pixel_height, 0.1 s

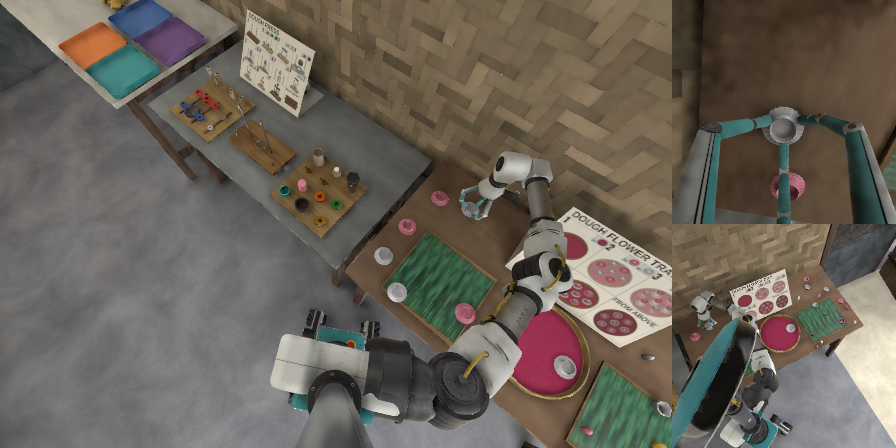R 529 1058 517, 0 100 0, -85 0 -53, 45, tips 0 -28 199, 25 15 199, -25 15 199. Base. Camera 1076, -1 92 39, 100 1 0

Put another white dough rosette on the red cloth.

R471207018500500500491t500505500i496498500m503498500 B500500500
